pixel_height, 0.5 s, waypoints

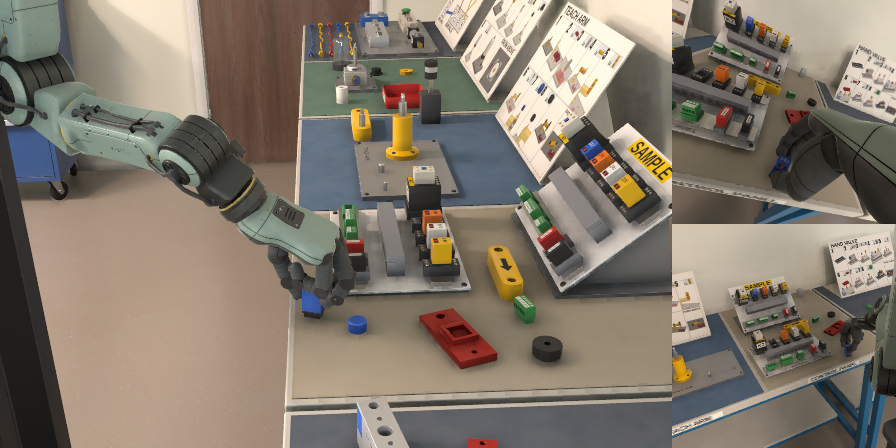R -47 561 991, 5 98 20, 98 0 -22, 23, tips 20 37 147, 30 80 149, 8 78 149, -13 48 77. Base. Camera 595, -1 42 91, 100 3 0

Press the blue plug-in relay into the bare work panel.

R322229098500493500484t501517495i499490498m499492497r500501494 B500500500
